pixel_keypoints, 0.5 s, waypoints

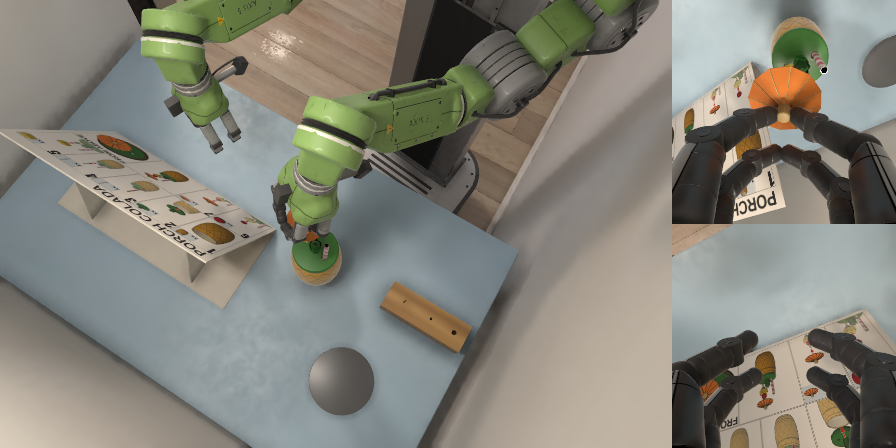R -217 -171 927, -1 30 96, 60 76 -23, 40, tips 18 -28 147, 18 28 147, -18 28 147, -18 -28 147. L -62 -6 804, -24 37 90, 40 88 -26, 7, tips 18 11 146, 18 -12 146, -18 -8 145, -18 4 144. Base. Camera 1040, 2 -29 -96

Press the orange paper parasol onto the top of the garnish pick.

R362301500368336501388375499t500500499i500500500m500500500r500500500 L467455503458511506454493504t500493497i500512495m500505497r500494497 B500500500
